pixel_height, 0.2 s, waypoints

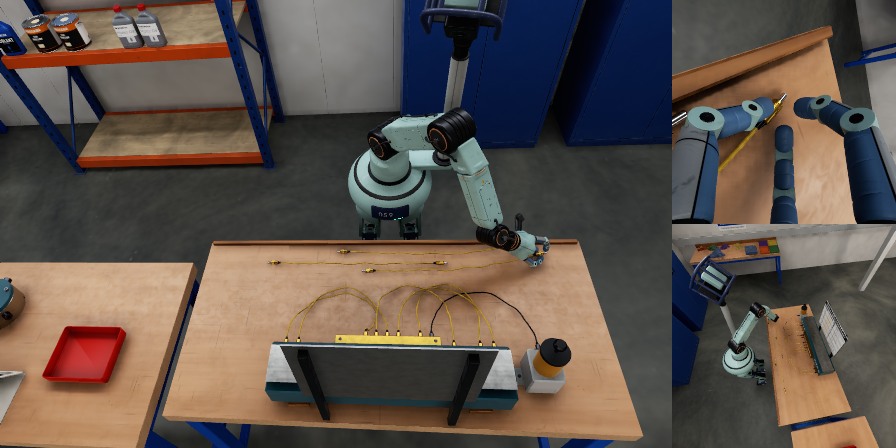R 554 1282 860, 75 65 14, 48 -38 -79, 22, tips 0 -19 146, 16 9 146, -16 10 146. Base. Camera 1310, -8 78 62, 100 10 0

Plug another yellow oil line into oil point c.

R538251021500500498501t500500500i500500500m500500501
